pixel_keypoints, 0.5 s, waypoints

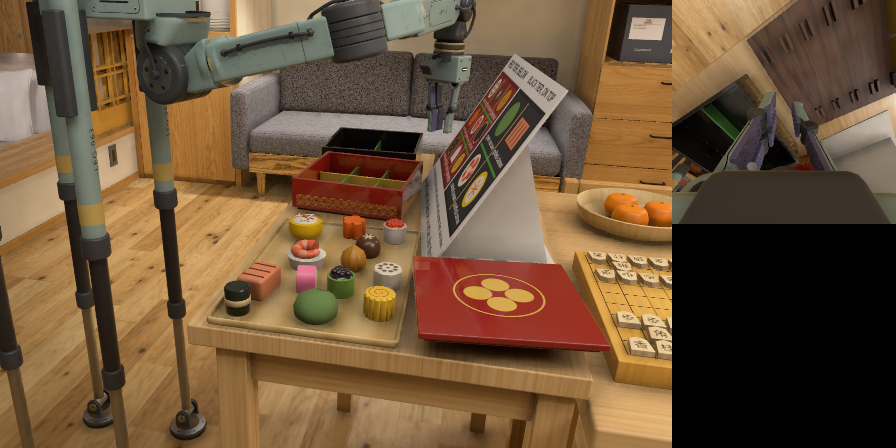R 232 -220 1324, -3 93 37, 74 27 -62, 20. Base. Camera 1133, 2 -93 -37

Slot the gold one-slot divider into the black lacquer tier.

R685287465668371460688373473 B500500500
